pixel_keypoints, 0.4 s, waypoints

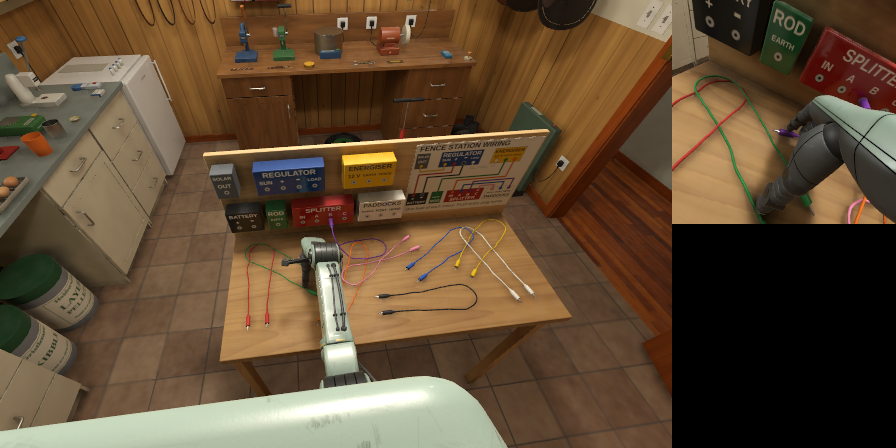R -105 142 1019, -21 66 72, -7 -74 67, 80, tips 20 -11 148, 19 124 149, 8 52 90, -13 48 79. Base. Head 83 48. Camera 874, 0 -67 -74

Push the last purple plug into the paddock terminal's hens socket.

R478526504471575508471543501t500500500i500500500m500500500r500500499 B500500500
